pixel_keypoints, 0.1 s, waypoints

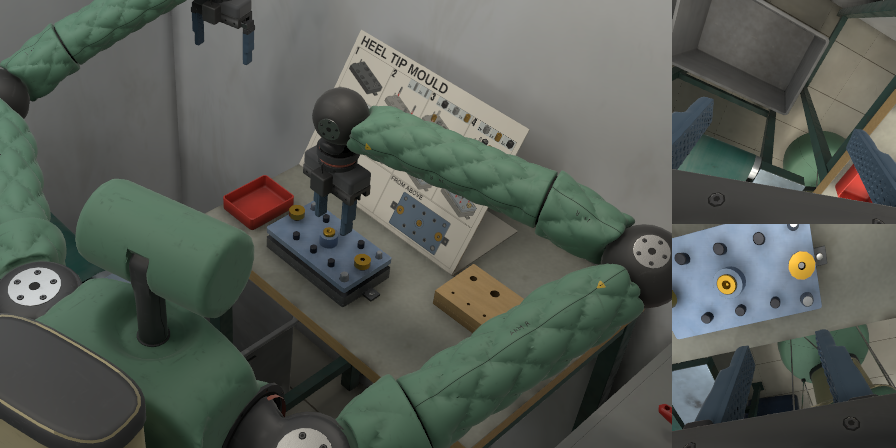R -4 -10 1690, -6 75 66, 69 51 -52, 51. L -227 -355 2032, -6 75 66, 84 39 -37, 110. Camera 1283, 6 -75 -66

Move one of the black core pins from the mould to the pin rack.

R501433523487504518505524526 L387157500414252500363221500
